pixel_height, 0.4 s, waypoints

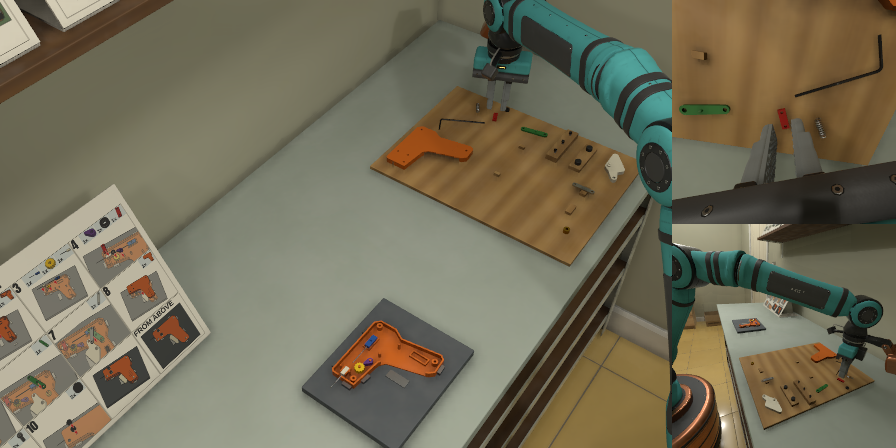R 302 1013 1298, 0 100 0, -97 0 26, 17. Camera 1060, -3 73 69, 100 4 0

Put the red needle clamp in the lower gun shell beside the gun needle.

R494112022
